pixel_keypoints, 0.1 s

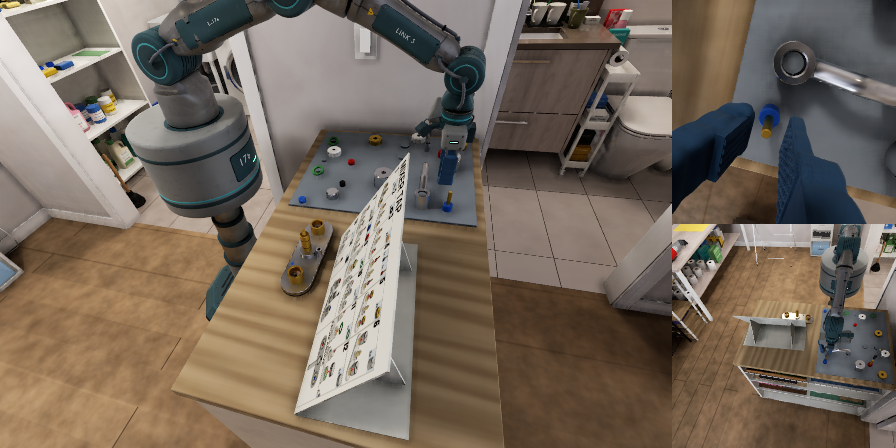R 274 -127 809, 8 71 70, 24 -70 67, 24. Base. Camera 615, -8 -71 -70

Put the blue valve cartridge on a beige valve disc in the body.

R624365504615436504614421503
